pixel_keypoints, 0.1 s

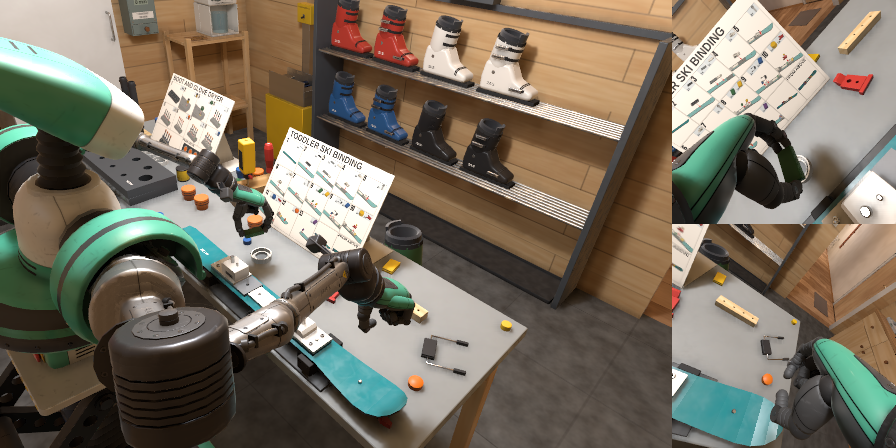R 79 185 854, -4 83 56, 80 -31 52, 7, tips 17 31 106, 18 63 107, 7 44 74, -10 40 66, -21 39 60. L -214 13 1207, -5 83 56, -87 23 -43, 45, tips 16 -16 125, 24 -76 125, 6 -76 126, -10 -43 56, -22 -41 51. Base. Camera 817, 5 -83 -55

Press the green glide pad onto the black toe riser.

R549574500537652502546645498t500500501i500500500m500500500r500500500l500500500 L421463462414529465432520463t502479496i499511498m500511497r500500500l500500500 B500500500
